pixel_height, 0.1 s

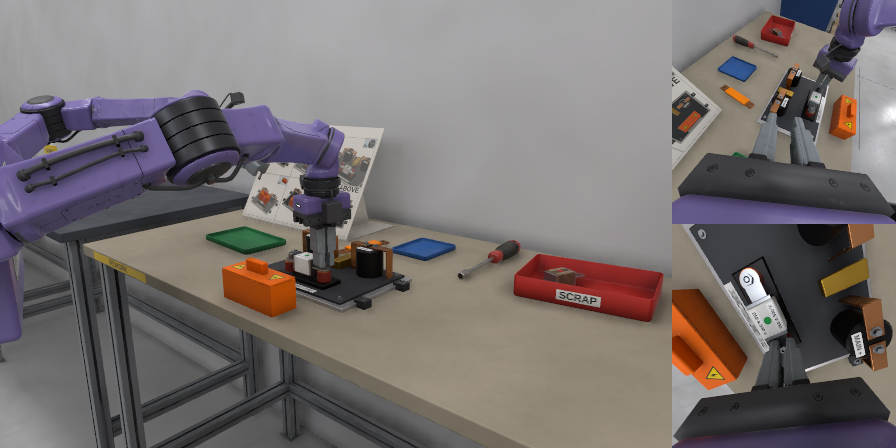R -30 316 968, 0 100 0, 85 0 53, 9. L -173 175 1189, 71 58 -40, -49 0 -87, 22. Base. Camera 381, -1 25 97, 100 2 0

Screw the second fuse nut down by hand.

R323258065500500500515 B500500500
